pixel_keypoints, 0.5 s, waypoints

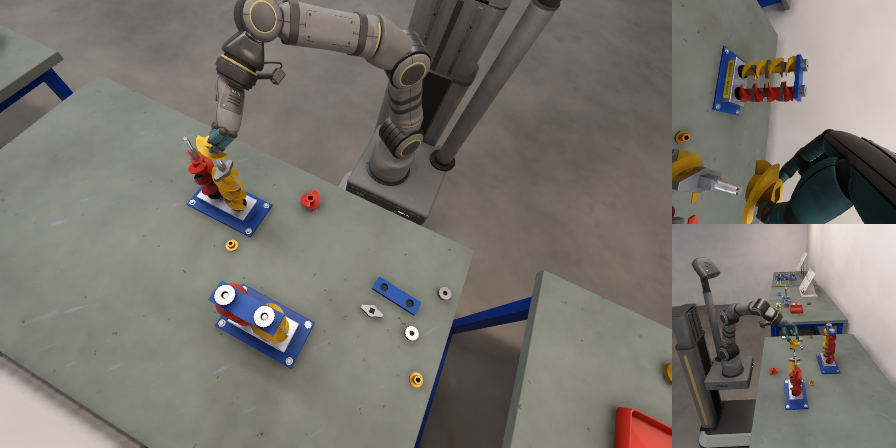R -226 -151 550, -67 37 64, 11 91 -41, 13, tips 13 20 104, 13 54 105, 6 37 53. Base. Camera 1502, 8 -42 -90

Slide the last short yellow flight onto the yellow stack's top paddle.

R407316512377371506377383515t502514497i501488497m500500500 B500501500
